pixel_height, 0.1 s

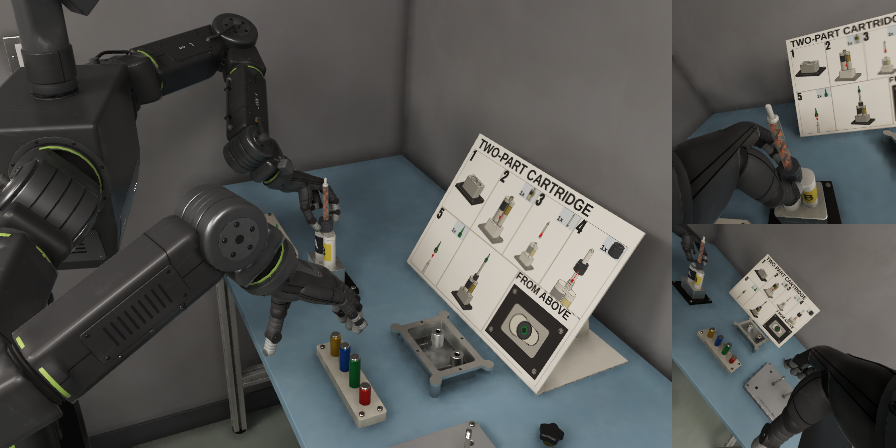R -32 489 600, 0 100 0, 85 0 53, 81, tips 13 -10 103, 18 89 104, 3 90 105, -11 90 102, -24 88 86. L -24 633 1106, 33 89 -31, -69 0 -73, 30, tips 13 -19 104, 20 -61 105, 5 -62 105, -8 -33 55, -18 -33 50. Camera 772, 0 50 87, 100 0 0

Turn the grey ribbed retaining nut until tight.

R308331284t500500500 L323220139500500500494t500496500i500505500m500504500r500500500l500500501
